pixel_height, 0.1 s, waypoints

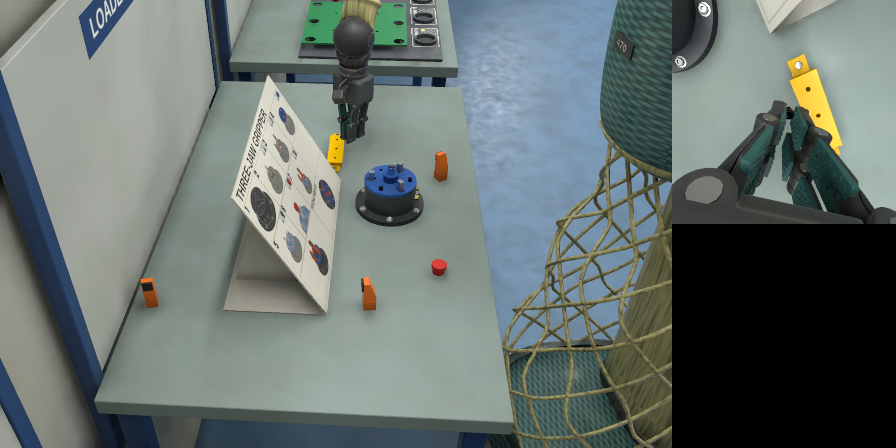R 36 865 1396, 0 100 0, -72 0 70, 8. Base. Camera 944, 0 63 77, 100 0 0

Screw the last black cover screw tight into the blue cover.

R354132085500468500492 B500500500
